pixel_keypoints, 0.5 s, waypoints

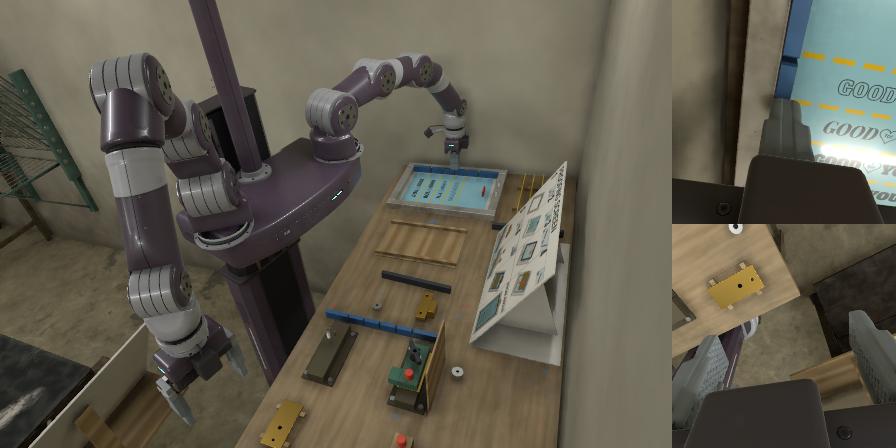R -193 262 728, 15 79 59, -65 53 -55, 94. L 420 -206 1628, 16 78 60, -41 61 -68, 0. Base. Camera 904, -15 -79 -59

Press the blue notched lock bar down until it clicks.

R352674499405709499348787499 L616369502615416502617412502 B500500500
